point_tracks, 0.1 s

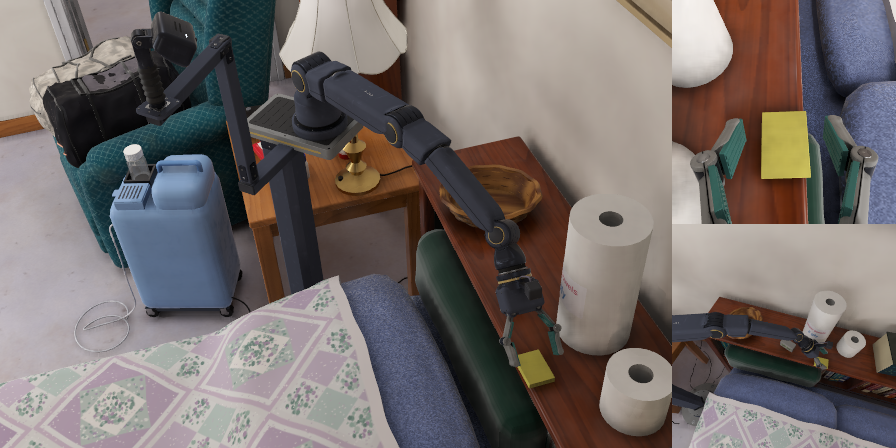R 362 238 1443, 25 96 -9, -96 24 -12, 71. Camera 1211, -10 -75 -66
0: (517.2, 290.1, 1.454)
1: (558.4, 348.2, 1.449)
2: (511.6, 361.0, 1.438)

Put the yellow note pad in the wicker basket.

0: (517.1, 292.0, 1.457)
1: (558.1, 349.9, 1.452)
2: (511.4, 362.7, 1.441)
